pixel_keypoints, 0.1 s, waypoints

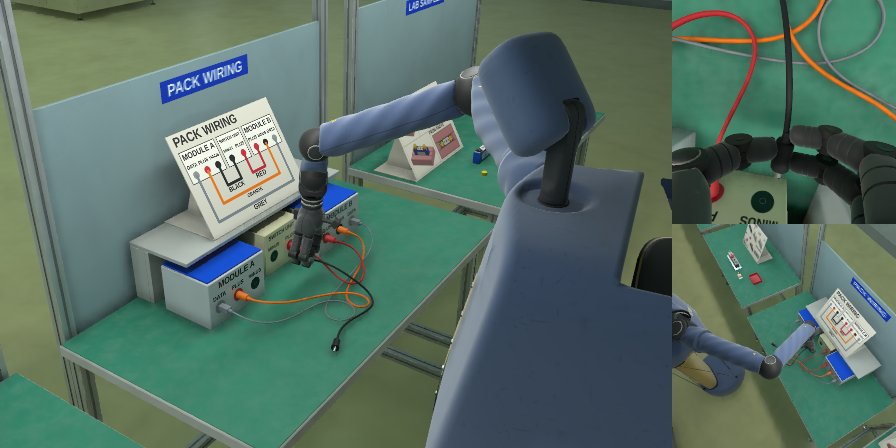R -80 101 2013, -8 86 50, -41 43 -80, 10, tips 0 -18 158, 15 14 159, -15 16 160. Base. Camera 1124, 1 -88 -47

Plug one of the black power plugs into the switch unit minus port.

R464511522462560520460565524t500514492i500489494m500488494 B500500500
